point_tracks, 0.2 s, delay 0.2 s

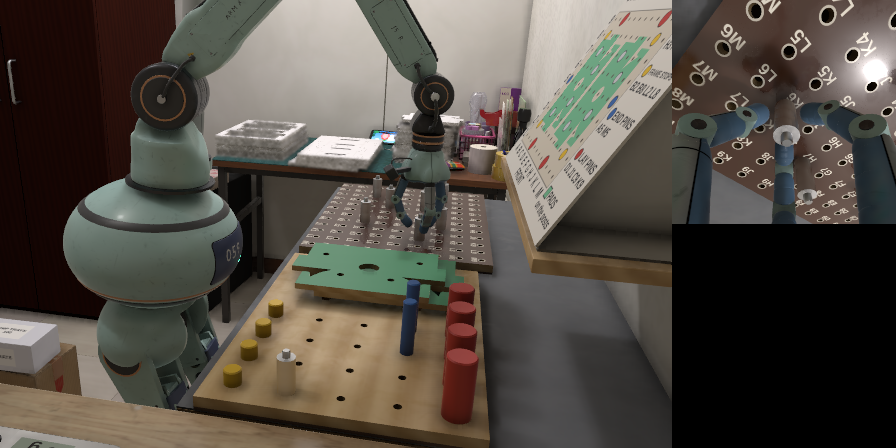R 167 -3 1195, -3 94 35, -12 -35 93, 32, tips 0 -23 146, 21 13 146, -20 12 146. Base. Camera 1311, 3 -95 -32
0: (425.0, 162.1, 1.154)
1: (423.2, 226.0, 1.171)
2: (416.6, 216.9, 1.219)
3: (0.000, -0.023, 0.146)
4: (0.021, 0.013, 0.146)
5: (-0.020, 0.012, 0.146)
base: (0.000, 0.000, 0.000)

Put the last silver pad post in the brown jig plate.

0: (425.1, 160.0, 1.152)
1: (423.6, 224.4, 1.168)
2: (416.4, 214.5, 1.220)
3: (0.000, -0.026, 0.146)
4: (0.022, 0.013, 0.146)
5: (-0.022, 0.013, 0.146)
